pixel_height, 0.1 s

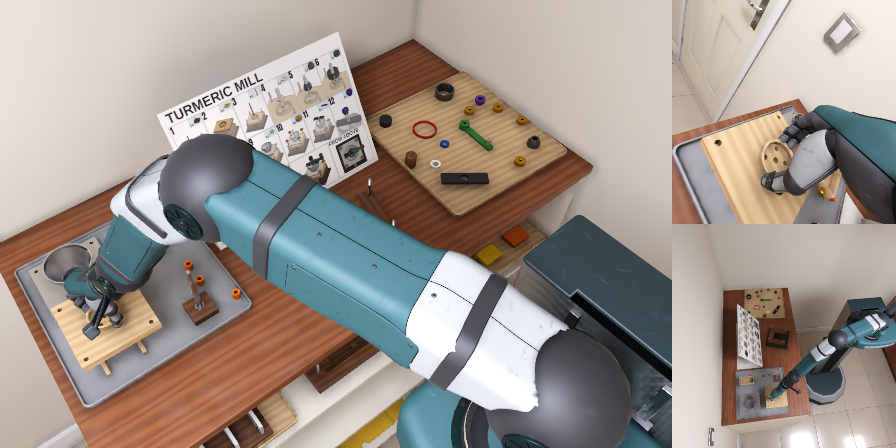R -406 908 529, 0 100 0, -86 0 51, 49, tips 16 16 124, 21 80 125, 4 80 125. Base. Camera 1029, -1 78 62, 100 1 0

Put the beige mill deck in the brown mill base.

R104307144500501499485t502526494i499479496m500492499 B500500500
